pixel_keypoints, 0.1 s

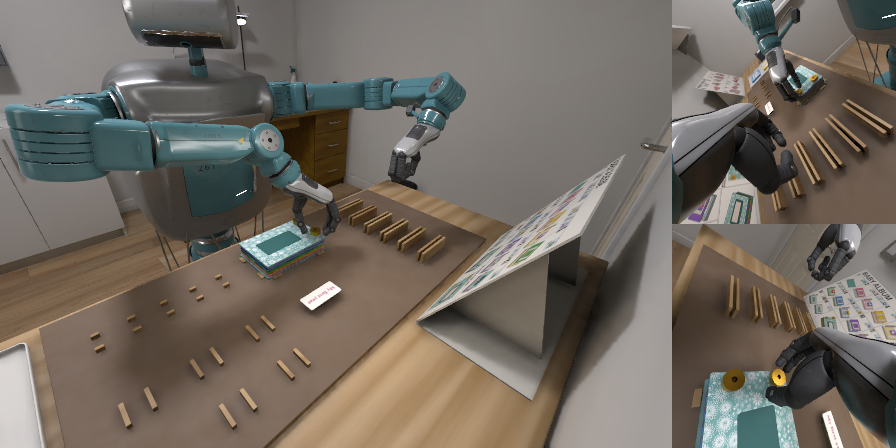R -48 10 695, -4 86 51, 99 -2 11, 33, tips 15 23 124, 23 71 126, 6 71 125. L 160 -101 738, -3 86 51, 70 -35 63, 2, tips 18 -35 106, 18 -59 108, 6 -44 74. Base. Camera 1230, 4 -86 -52

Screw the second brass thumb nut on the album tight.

R479432498467509487491501512i500500500m500500499 L572362500t500500500i500500500m499500500
